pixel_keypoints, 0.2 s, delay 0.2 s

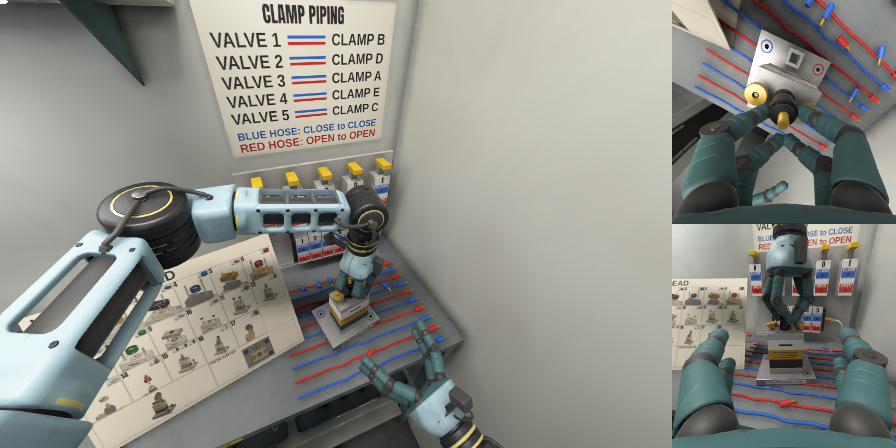R 112 236 449, -51 -59 63, 86 -32 40, 112, tips 19 -66 131, 19 66 131, -19 66 131, -19 -66 131. L 50 148 542, 0 78 62, 60 -50 63, 24, tips 19 19 130, 19 -21 131, -19 -6 130, -19 5 130. Base. Camera 1476, 0 -78 -62

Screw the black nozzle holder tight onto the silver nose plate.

R608786500530712501582657500t500500500i500500500m500500500r500500500 L519542489522595472510600509t500490497i500516494m500514493r500485492 B500500500
